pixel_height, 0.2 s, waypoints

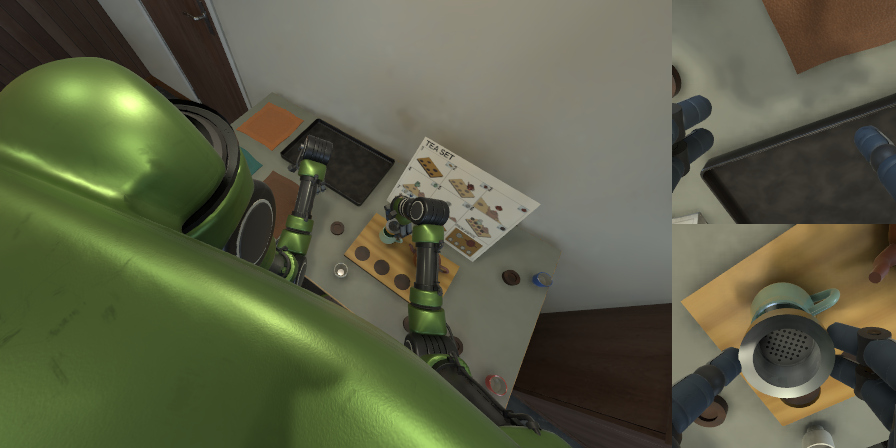R 207 753 338, 1 100 0, 46 0 -89, 51, tips 0 -34 145, 12 34 147, -12 35 147. L -84 737 526, 0 100 0, -43 0 90, 92, tips 0 55 145, 12 -54 147, -12 -54 147. Base. Head 37 65. Camera 892, 0 91 42, 100 0 0

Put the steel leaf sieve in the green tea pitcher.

R391226128501500500486t500509499i500491499m500491499 L313178155500498501501t500500500i500500500m500500500 B500500500
